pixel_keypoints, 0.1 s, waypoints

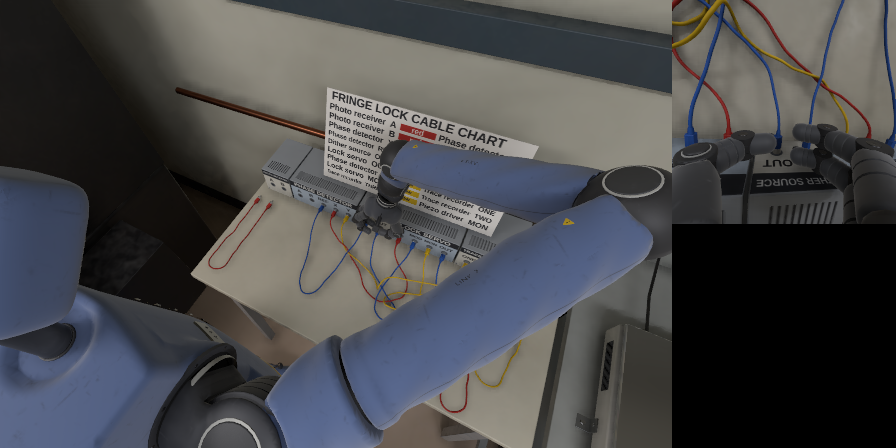R 124 22 1085, -8 48 87, -90 -41 15, 17, tips 0 -21 159, 15 19 160, -15 19 160. Base. Camera 1001, -7 -54 -84

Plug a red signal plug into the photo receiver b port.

R545484520541514518534509517t500500500i500500500m500501500
